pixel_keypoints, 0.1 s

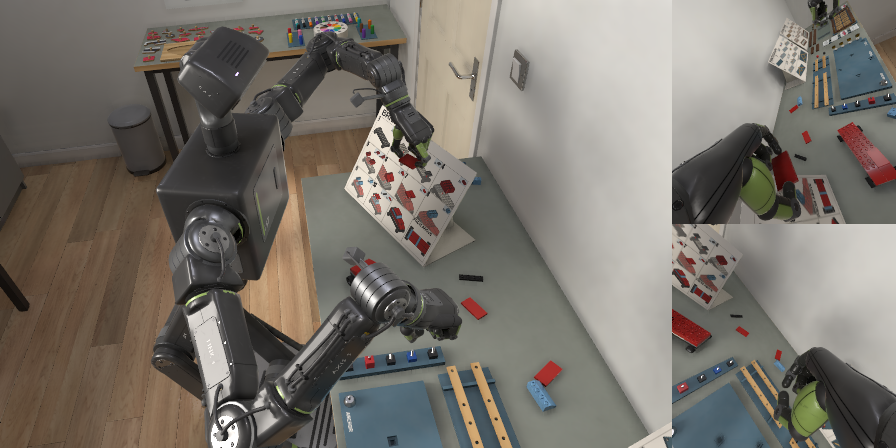R 152 189 872, 5 73 68, 86 -38 34, 0, tips 17 37 106, 18 57 108, 6 43 74, -10 40 66, -22 39 60. L 177 -147 1224, 6 75 66, -63 -48 60, 27, tips 17 -18 107, 16 -75 108, 7 -45 63, -10 -42 56, -22 -42 51. Base. Camera 1061, -5 -74 -68

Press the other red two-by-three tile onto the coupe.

R592595501581667499594657501t500499501i500500500m500500500r500500500l501500500 L574342500568404496577412504t500492498i501509497m500500500r500501501l500500500 B460472469
